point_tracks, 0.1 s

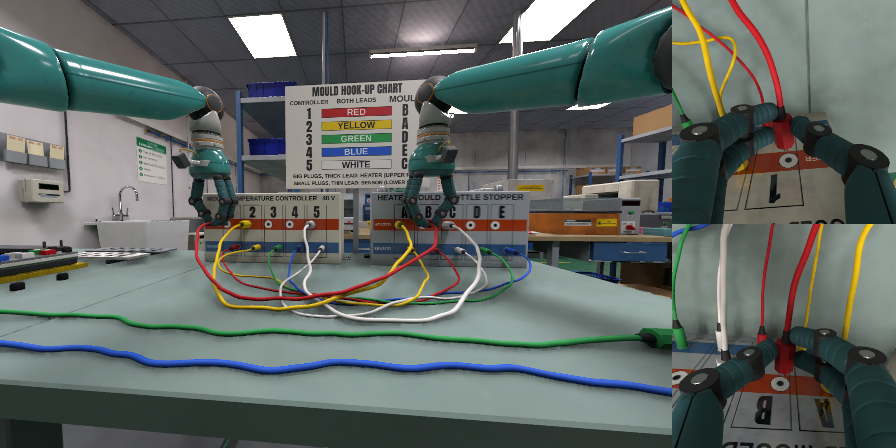R 190 -9 458, 1 99 12, -100 1 -4, 10, tips 0 -13 145, 12 12 146, -12 14 147. L -270 -11 496, 1 99 13, -97 -3 24, 10, tips 0 13 145, 12 -13 146, -12 -14 147. Base. Camera 122, 0 -100 -5
0: (430.7, 158.3, 0.444)
1: (435.2, 218.5, 0.459)
2: (420.9, 218.7, 0.457)
3: (0.000, -0.013, 0.145)
4: (0.012, 0.012, 0.146)
5: (-0.012, 0.014, 0.147)
10: (208.3, 162.2, 0.479)
11: (207.2, 217.8, 0.499)
12: (218.4, 218.1, 0.492)
13: (0.000, 0.013, 0.145)
14: (0.012, -0.013, 0.146)
15: (-0.012, -0.014, 0.147)
base: (0.000, 0.000, 0.000)

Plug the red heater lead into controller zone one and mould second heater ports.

0: (430.1, 161.2, 0.450)
1: (432.2, 220.5, 0.465)
2: (422.7, 220.6, 0.464)
3: (0.000, 0.002, 0.138)
4: (0.012, 0.001, 0.141)
5: (-0.012, 0.001, 0.142)
10: (210.5, 164.7, 0.486)
11: (211.1, 219.5, 0.505)
12: (218.6, 219.7, 0.500)
13: (0.000, -0.003, 0.137)
14: (0.012, -0.002, 0.141)
15: (-0.012, 0.000, 0.141)
